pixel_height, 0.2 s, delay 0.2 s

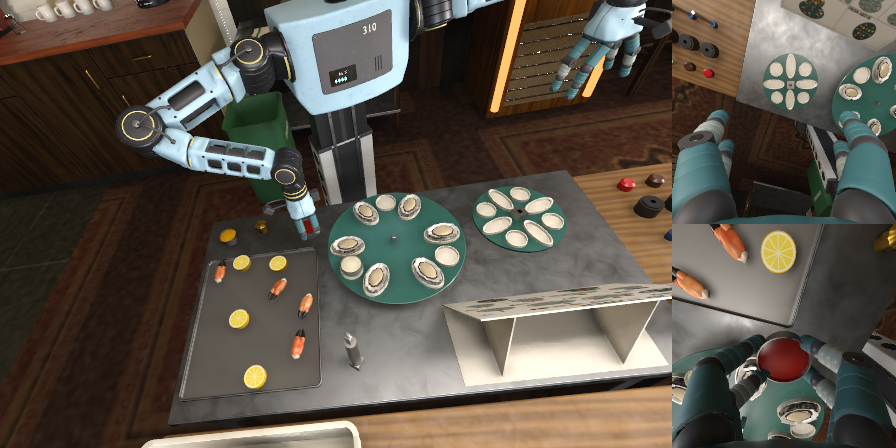R -184 696 574, 0 100 0, -33 0 95, 33, tips 19 -27 130, 19 23 130, -19 26 130, -19 -22 130. L 450 396 640, 0 100 0, -92 0 -39, 112, tips 19 66 131, 19 -66 131, -19 -66 131, -19 66 131. Base. Camera 824, -12 77 63, 99 15 0

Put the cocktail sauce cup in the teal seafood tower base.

R335215135500515500485t499512497i500488496m500482495r500512496 L590077427500500500500
